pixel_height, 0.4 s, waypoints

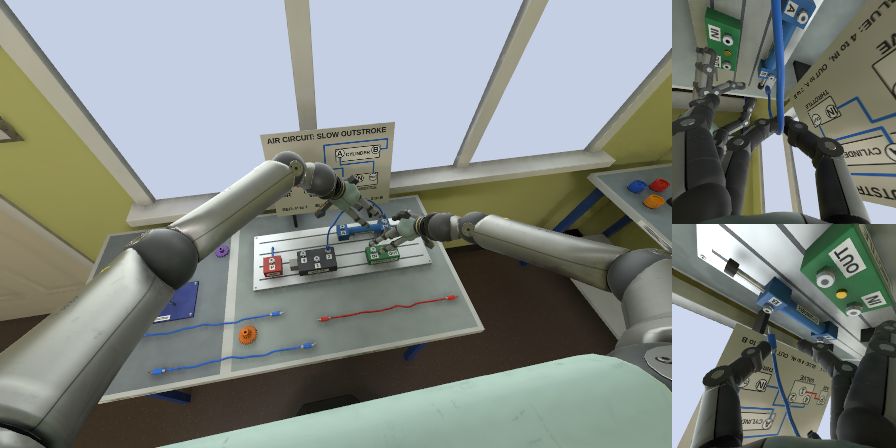R 186 710 558, -38 70 60, -61 30 -74, 29, tips 0 -24 145, 23 101 131, 0 22 147, -23 102 129. L 64 599 561, 44 77 45, -52 -19 83, 0, tips 0 3 145, 23 -78 145, 0 -7 148, -23 -77 145. Base. Camera 846, 0 79 62, 100 0 0

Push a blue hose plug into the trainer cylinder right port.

R390219133503505497501t500500500i500503497m500500500r500499501 L357200243502502501500t500472481i500500500m500544465r500499500 B500500500
